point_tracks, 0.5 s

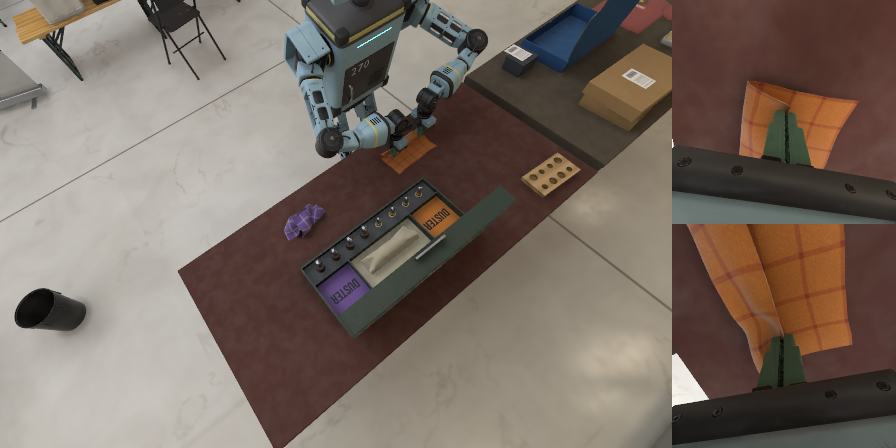R 268 -328 1484, 9 44 89, 60 69 -40, 2. L 402 -434 1524, 9 45 89, 61 69 -40, 2. Base. Camera 2036, -9 -45 -89
0: (394.6, 134.8, 1.377)
1: (390.9, 151.2, 1.488)
2: (394.2, 154.0, 1.479)
10: (423.0, 113.5, 1.417)
11: (420.6, 133.6, 1.520)
12: (417.4, 131.0, 1.529)
base: (0.000, 0.000, 0.000)

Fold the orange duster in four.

0: (399.5, 138.4, 1.366)
1: (395.6, 154.9, 1.477)
2: (398.5, 157.5, 1.469)
10: (428.1, 117.0, 1.407)
11: (425.3, 136.9, 1.510)
12: (422.3, 134.5, 1.518)
